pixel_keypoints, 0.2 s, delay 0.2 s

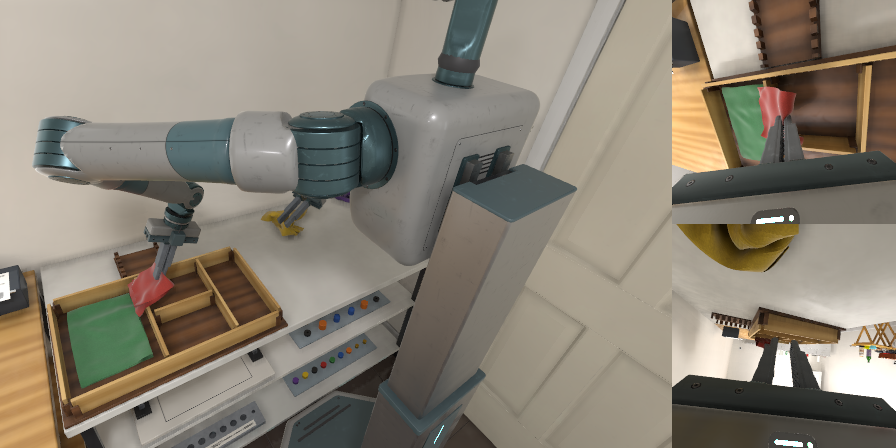R -184 -9 1308, -58 70 -42, 80 41 -43, 22. L -495 140 1032, -41 86 31, 69 7 72, 3. Base. Camera 855, 12 -82 -56

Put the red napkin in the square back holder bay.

R468461500443491500452498500 L339521510333575511322575505 B500500500
